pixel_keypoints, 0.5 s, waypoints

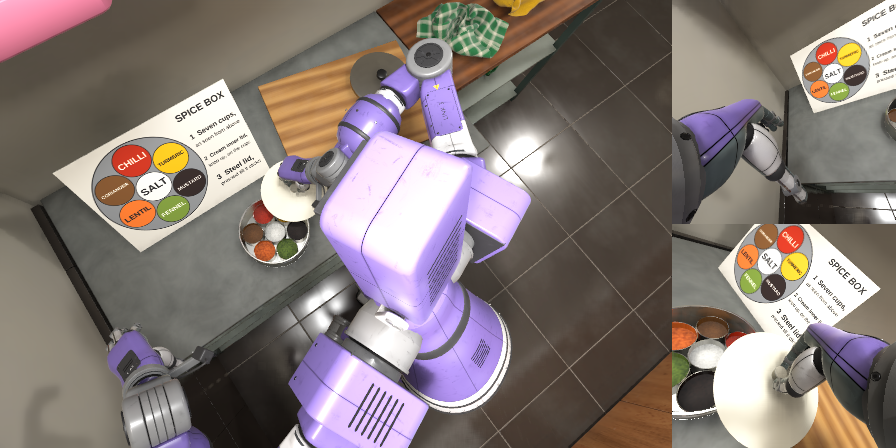R -108 -99 1000, -6 26 96, -89 -45 7, 6, tips 15 32 125, 15 62 126, 6 45 63, -10 43 57. L -316 222 685, -5 25 97, 84 54 -9, 96, tips 15 12 123, 21 -106 124, 4 -106 125, -13 -107 122. Base. Camera 1060, 5 -25 -97

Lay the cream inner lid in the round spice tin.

R433473469441497473435492473t501509497i501490497m500500500r500500500 L292690500
